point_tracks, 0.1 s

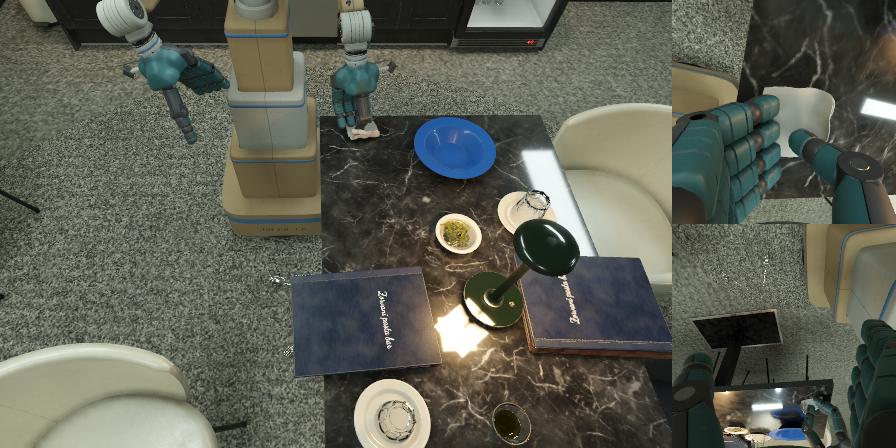R -357 -305 1046, 35 52 78, 11 -85 51, 156, tips 0 -96 181, 43 93 184, 14 93 184, -14 93 184, -43 93 184. L 63 -306 1187, 6 70 71, 30 66 -68, 8, tips 0 19 181, 43 -15 183, 14 -15 183, -14 -15 183, -43 -15 183. Camera 1630, 2 -51 -86
0: (168.3, 69.6, 0.953)
1: (189.0, 131.6, 1.001)
2: (208.5, 84.4, 1.092)
3: (0.000, -0.096, 0.181)
4: (0.043, 0.093, 0.184)
5: (0.014, 0.093, 0.184)
6: (-0.014, 0.093, 0.184)
7: (-0.043, 0.093, 0.184)
10: (355.5, 81.7, 1.103)
11: (357.9, 122.5, 1.178)
12: (354.7, 117.9, 1.197)
13: (0.000, 0.019, 0.181)
14: (0.043, -0.015, 0.183)
15: (0.014, -0.015, 0.183)
16: (-0.014, -0.015, 0.183)
17: (-0.043, -0.015, 0.183)

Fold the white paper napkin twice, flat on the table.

0: (168.3, 69.6, 0.953)
1: (189.0, 131.7, 1.001)
2: (208.5, 84.5, 1.092)
10: (356.8, 84.1, 1.100)
11: (359.1, 124.9, 1.176)
12: (354.7, 118.2, 1.200)
13: (0.000, 0.023, 0.181)
14: (0.043, -0.022, 0.184)
15: (0.014, -0.022, 0.184)
16: (-0.014, -0.022, 0.184)
17: (-0.043, -0.020, 0.184)
